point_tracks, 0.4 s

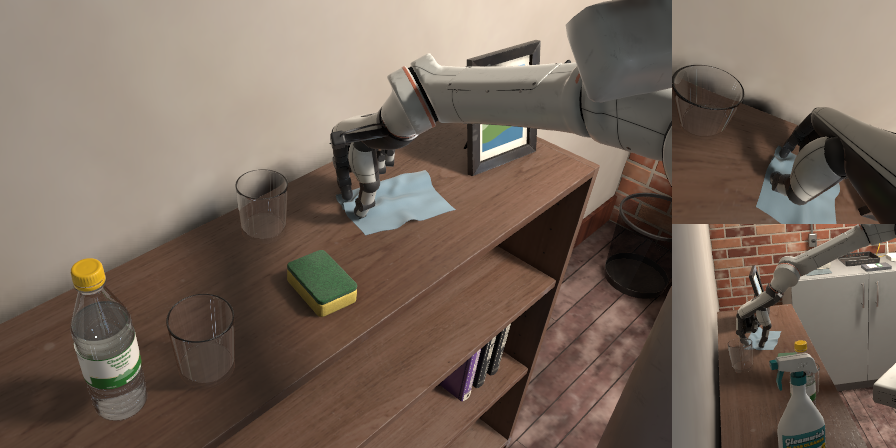R 31 -41 1121, -4 78 63, -40 -59 71, 15, tips 22 41 175, 22 93 177, 9 62 97, -14 58 87, -31 57 79. Camera 1631, 3 -79 -62
0: (357.8, 136.1, 1.046)
1: (357.9, 204.0, 1.109)
2: (349.2, 192.3, 1.134)
3: (0.022, 0.041, 0.175)
4: (0.022, 0.093, 0.177)
5: (0.009, 0.062, 0.097)
6: (-0.014, 0.058, 0.087)
7: (-0.031, 0.057, 0.079)

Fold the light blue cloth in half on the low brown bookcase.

0: (358.1, 138.8, 1.050)
1: (356.5, 204.0, 1.117)
2: (351.6, 197.3, 1.131)
3: (0.022, 0.051, 0.174)
4: (0.023, 0.083, 0.175)
5: (0.009, 0.062, 0.096)
6: (-0.014, 0.059, 0.085)
7: (-0.030, 0.058, 0.077)
